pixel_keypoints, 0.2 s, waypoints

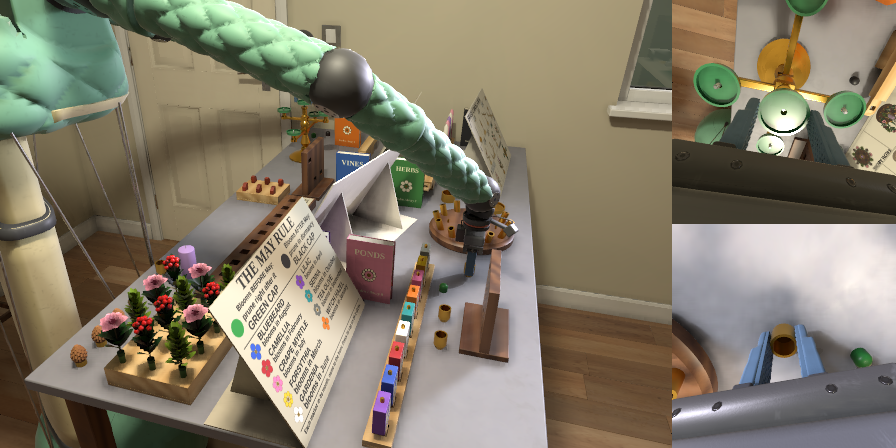R 344 111 1337, -1 88 47, -28 45 -85, 26. L -121 -477 1991, 0 88 47, 96 14 -25, 54. Base. Camera 750, 0 -88 -47

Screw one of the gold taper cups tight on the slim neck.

R638502500632557497631569503 L467266501476314501460313500 B500500500
